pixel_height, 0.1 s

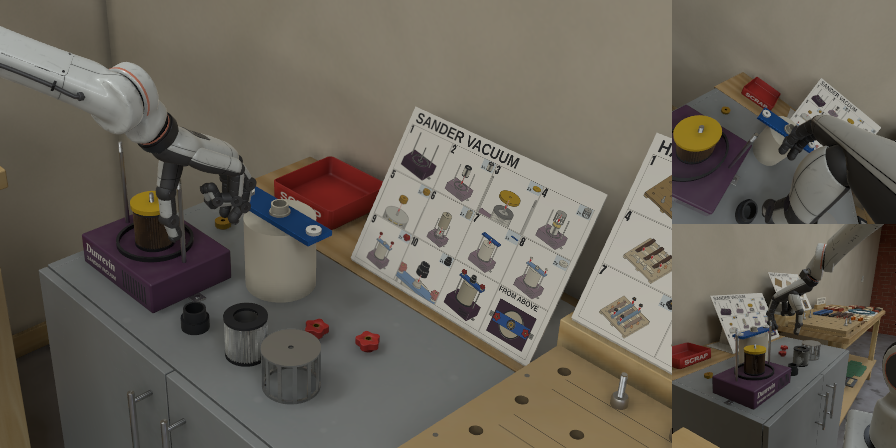R -203 928 1554, 1 100 -1, 78 0 62, 82, tips 22 15 176, 34 118 178, 9 118 178, -14 57 94, -30 55 84. Base. Camera 1114, 1 51 86, 100 -1 0

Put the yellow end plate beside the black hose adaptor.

R184201193502486501492t500504500i500497500m500498500r500500499l500501499 B500500500
